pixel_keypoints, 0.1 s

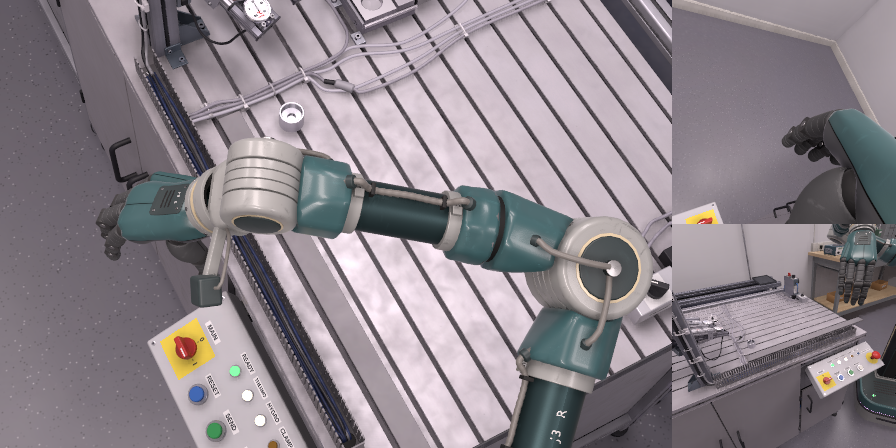R -182 38 1173, -6 45 89, -96 -28 7, 91, tips 15 -6 124, 21 99 125, 4 101 125, -12 101 122, -28 100 104. Camera 1366, 6 -45 -89

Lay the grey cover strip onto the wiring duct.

R334465505384560506301530503t500512500i500488500m500488500r500488500l500495502
